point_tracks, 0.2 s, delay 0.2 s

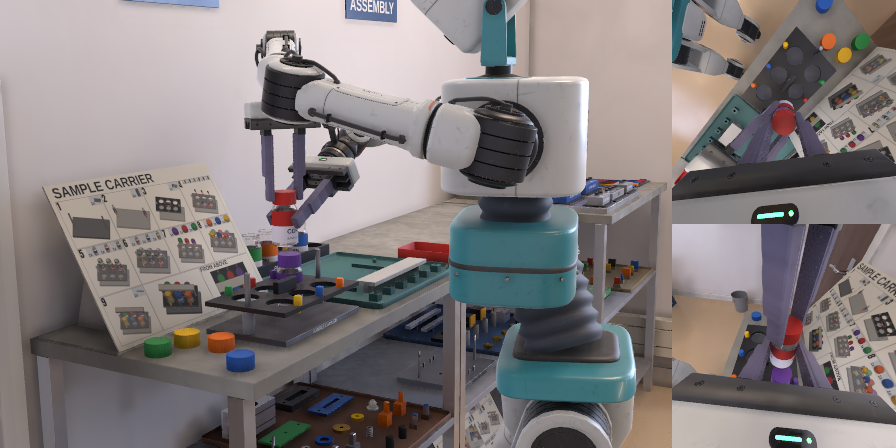R -91 -11 1614, -49 62 -61, -82 -9 56, 46. L -94 -55 1603, 1 98 17, -94 7 -34, 42. Base. Camera 446, -2 -99 -17
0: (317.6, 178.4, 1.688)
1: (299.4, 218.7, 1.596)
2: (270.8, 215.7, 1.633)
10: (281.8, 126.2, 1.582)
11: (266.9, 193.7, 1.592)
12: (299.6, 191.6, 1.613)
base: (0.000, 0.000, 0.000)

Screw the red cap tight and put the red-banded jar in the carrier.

0: (317.0, 178.2, 1.689)
1: (303.0, 218.9, 1.592)
2: (267.4, 215.4, 1.637)
10: (282.5, 126.1, 1.582)
11: (270.3, 193.5, 1.594)
12: (297.9, 191.8, 1.610)
